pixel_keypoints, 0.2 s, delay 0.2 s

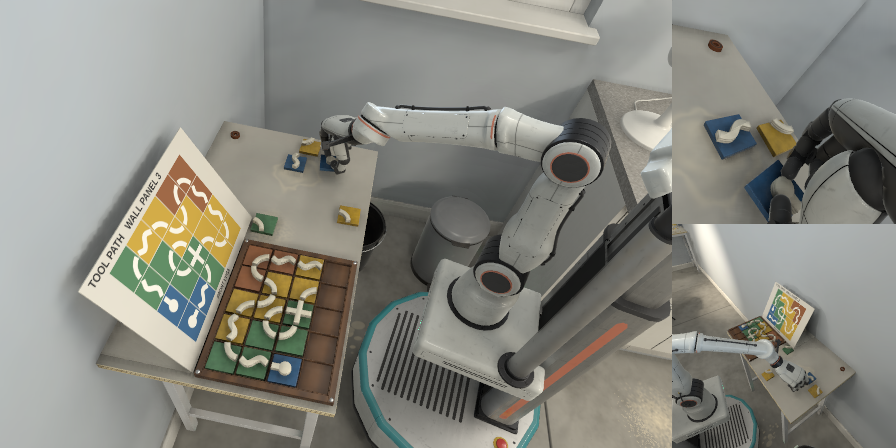R -13 -178 1297, -13 58 81, -38 -78 50, 8, tips 24 44 154, 25 86 157, 9 62 92, -14 58 82, -30 58 75. Base. Camera 930, 11 -63 -77

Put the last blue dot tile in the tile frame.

R500381443496433449491426445t502507498i501493497m500502498r499502497l500501498 B500500500
